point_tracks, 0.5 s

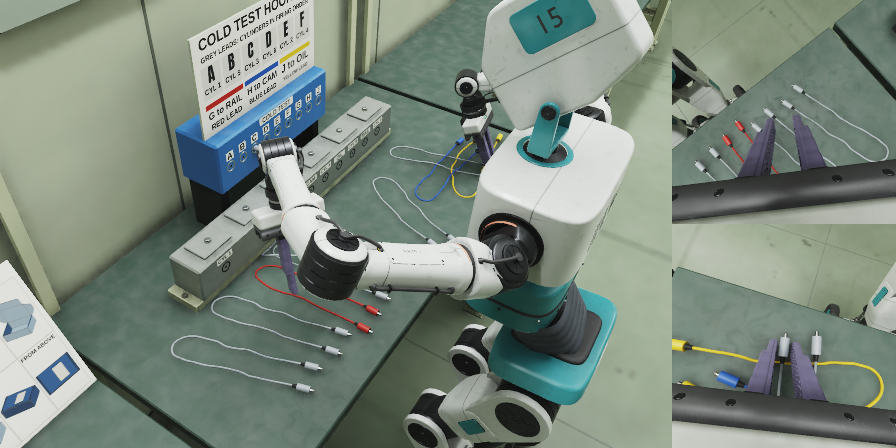R 446 -173 1796, 37 79 49, -42 61 -67, 22. L -66 115 1204, 15 91 38, -90 28 -33, 27. Base. Camera 1103, 1 -73 -68
0: (479.0, 126.8, 1.737)
1: (491.5, 159.0, 1.810)
2: (487.8, 166.9, 1.782)
10: (290.3, 225.8, 1.157)
11: (289.7, 286.2, 1.196)
12: (312.2, 278.5, 1.211)
base: (0.000, 0.000, 0.000)

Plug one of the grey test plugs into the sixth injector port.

0: (479.8, 127.5, 1.738)
1: (491.3, 161.7, 1.803)
2: (489.5, 165.5, 1.789)
